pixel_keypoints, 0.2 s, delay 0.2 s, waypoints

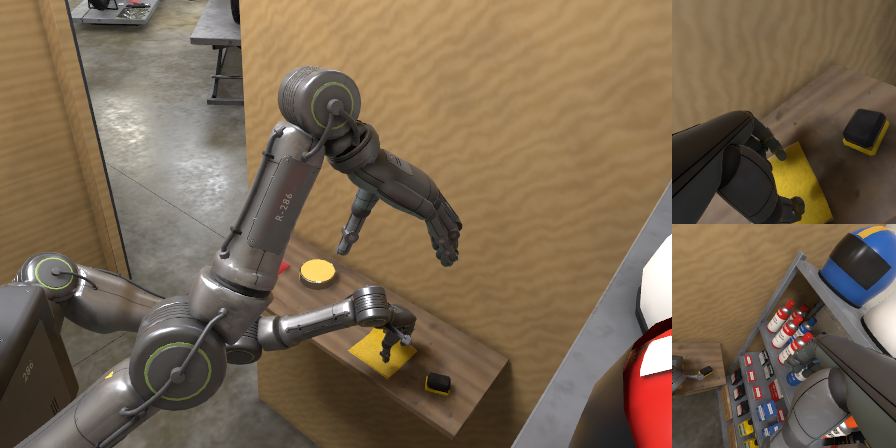R 79 29 733, -6 81 59, 99 -1 11, 114, tips 18 -13 147, 25 124 148, 5 125 149, -15 125 145, -33 123 122. L 151 316 1337, -7 81 59, -66 41 -63, 36, tips 18 -18 148, 18 -91 150, 7 -52 88, -12 -48 78, -25 -46 70. Camera 1081, 6 -81 -59

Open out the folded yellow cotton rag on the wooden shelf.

R567418500508531500602529500 L562647514549706512564685514t500501500i500498500m500500501r500500501l501500500
